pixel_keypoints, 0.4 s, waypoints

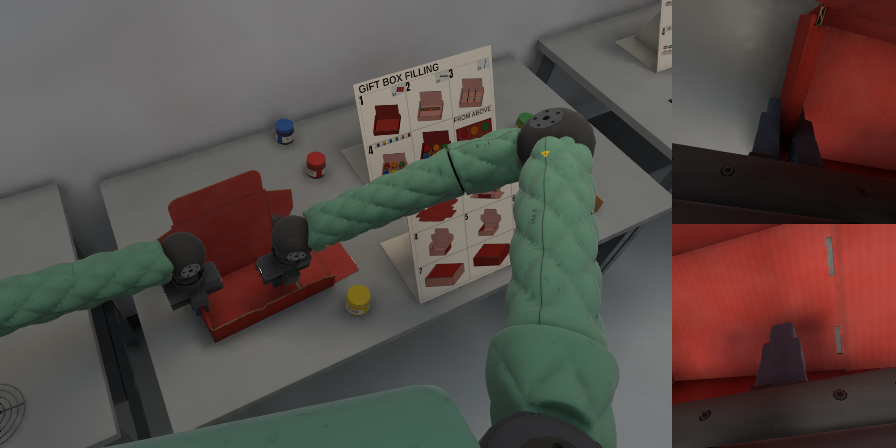R -137 132 1201, -26 50 83, 83 -32 45, 0. L -298 185 1153, -3 61 79, 86 -38 33, 9. Base. Camera 1076, 4 -61 -80

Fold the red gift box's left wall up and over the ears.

R449549501 L353581500368621499358626501 B500500500
